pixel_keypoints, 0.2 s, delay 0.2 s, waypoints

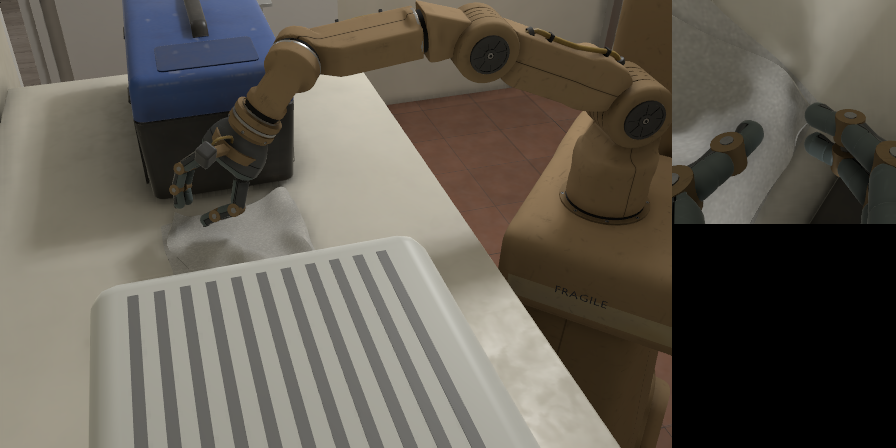R -173 -21 905, -57 72 41, -76 -64 7, 22, tips 0 -19 122, 10 18 123, -10 18 123. Camera 567, -2 -80 -60

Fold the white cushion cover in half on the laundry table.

R422322428386462430363434435t500502500i500498500m500498500
